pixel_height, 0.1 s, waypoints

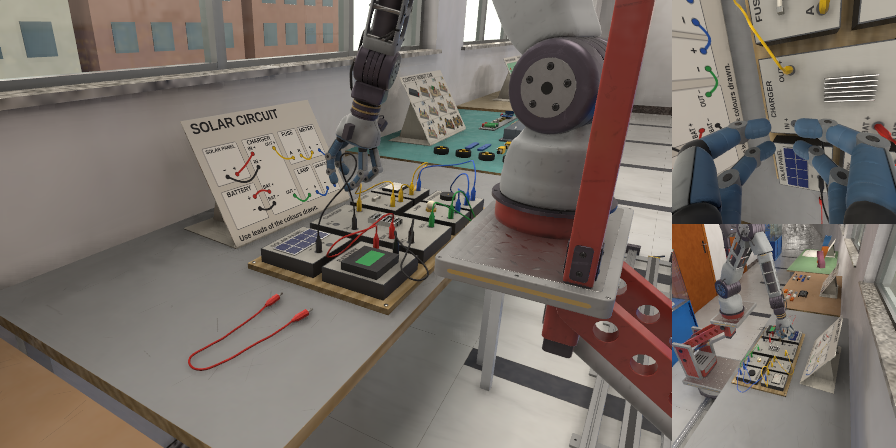R 22 313 1039, -24 96 12, 76 26 -60, 22, tips 18 -20 130, 18 18 128, -18 18 147, -18 -18 147. Base. Camera 451, 0 37 93, 100 1 0

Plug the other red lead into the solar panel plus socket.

R329179143521488494499t500499500i500499500m500500500r500499500 B500499500
